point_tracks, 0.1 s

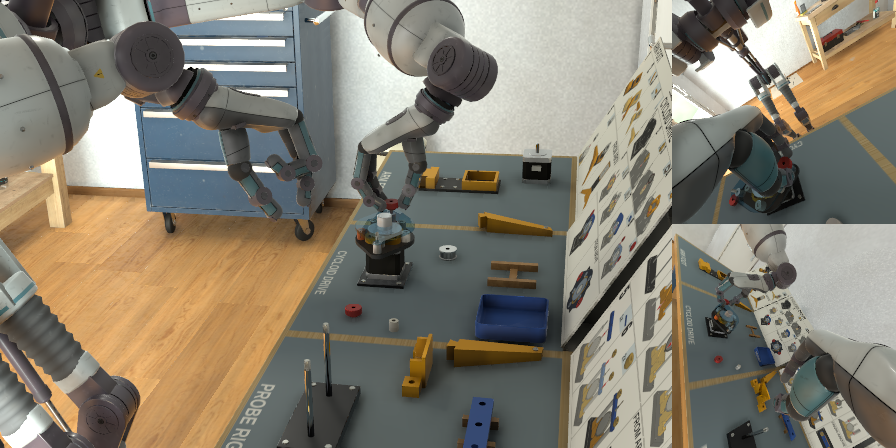R -61 -32 1258, 33 92 22, 85 -39 36, 10, tips 21 36 153, 24 79 155, 9 55 93. L 93 -42 1650, 5 92 38, 99 2 -16, 16, tips 21 -39 153, 33 -76 154, 9 -76 153. Base. Camera 691, -4 -93 -37
0: (253.6, 108.2, 1.231)
1: (276.1, 202.5, 1.252)
2: (297.0, 193.3, 1.263)
3: (0.021, 0.036, 0.153)
4: (0.024, 0.079, 0.155)
5: (0.009, 0.055, 0.093)
10: (389.3, 127.9, 1.604)
11: (402.2, 197.5, 1.647)
12: (380.3, 197.3, 1.653)
13: (0.021, -0.039, 0.153)
14: (0.033, -0.076, 0.154)
15: (0.009, -0.076, 0.153)
base: (0.000, 0.000, 0.000)

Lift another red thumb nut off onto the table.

0: (253.1, 107.7, 1.231)
1: (275.7, 202.0, 1.252)
2: (296.6, 192.8, 1.263)
3: (0.021, 0.036, 0.154)
4: (0.024, 0.080, 0.155)
10: (389.2, 127.5, 1.605)
11: (396.6, 196.4, 1.653)
12: (384.4, 198.4, 1.647)
13: (0.023, -0.053, 0.149)
14: (0.032, -0.069, 0.152)
15: (0.009, -0.071, 0.151)
